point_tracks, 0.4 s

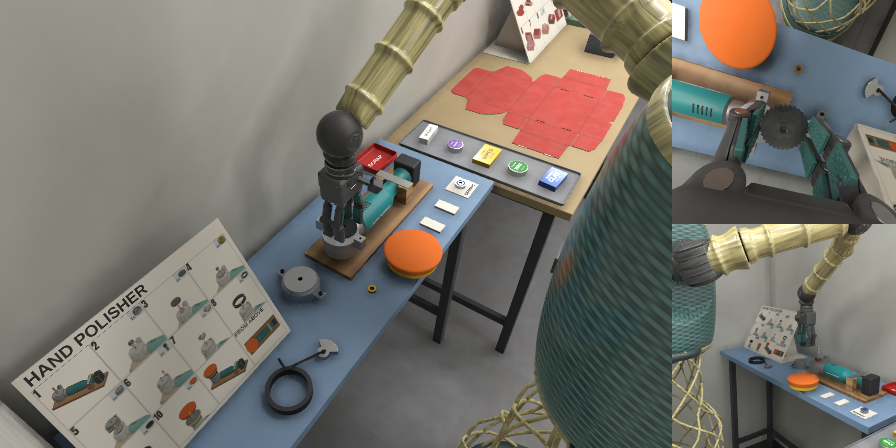R 16 -2 1080, 4 71 70, -59 58 -55, 57. Base. Camera 929, -4 -71 -71
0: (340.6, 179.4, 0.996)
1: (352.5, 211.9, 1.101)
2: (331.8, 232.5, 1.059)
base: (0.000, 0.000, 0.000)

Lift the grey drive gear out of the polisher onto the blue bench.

0: (344.4, 219.4, 0.960)
1: (355.1, 250.5, 1.063)
2: (336.6, 270.5, 1.026)
